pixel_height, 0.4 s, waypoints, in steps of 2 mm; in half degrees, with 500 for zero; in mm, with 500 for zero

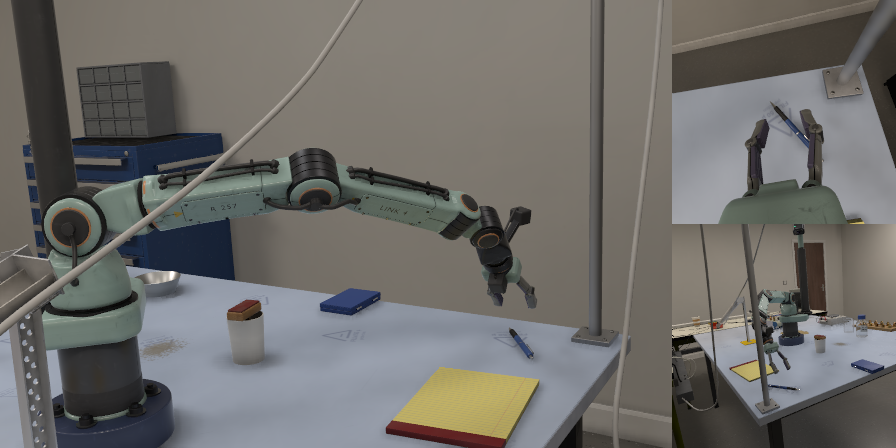R 261 381 1180, 33 73 60, 89 -3 -46, 42. Camera 1211, -1 20 98, 100 6 0

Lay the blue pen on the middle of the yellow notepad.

R519334385502497502500
